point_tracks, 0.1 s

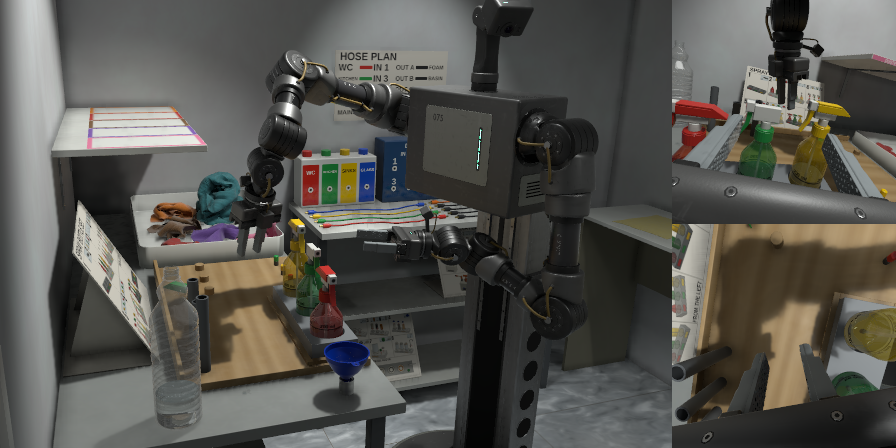R -200 56 1523, -23 86 45, 73 -16 67, 34. L 68 37 1537, -99 -7 -15, -13 -29 95, 86. Base. Camera 695, 2 -96 -29
0: (257.3, 201.8, 1.469)
1: (238.7, 249.6, 1.505)
2: (257.7, 245.3, 1.541)
10: (413.9, 242.1, 1.555)
11: (360.4, 232.2, 1.587)
12: (368.2, 246.1, 1.487)
base: (0.000, 0.000, 0.000)

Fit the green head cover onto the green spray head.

0: (251.1, 204.2, 1.501)
1: (231.1, 249.8, 1.538)
2: (248.8, 244.9, 1.577)
